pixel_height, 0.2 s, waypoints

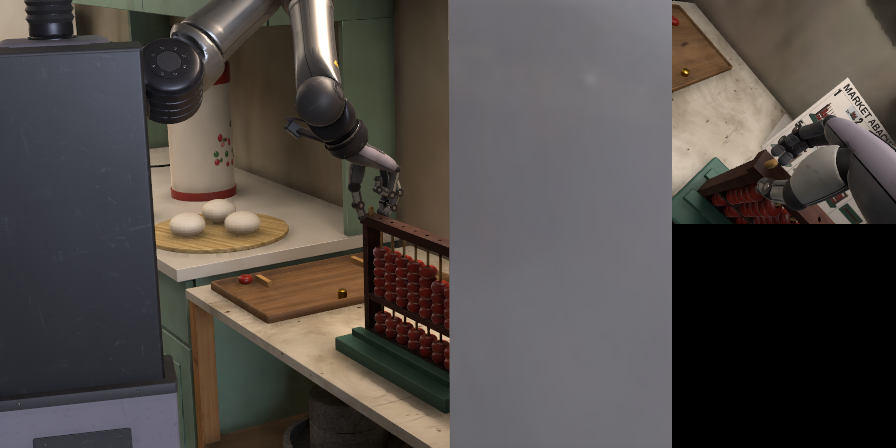R 44 406 1631, -2 100 2, 86 1 51, 24, tips 13 20 105, 20 57 105, 6 57 106, -9 36 47. Base. Camera 628, -1 25 97, 100 3 0

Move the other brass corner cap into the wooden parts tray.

R372209222500500500515t500492500i500508500m500509499r500499504 B500500500
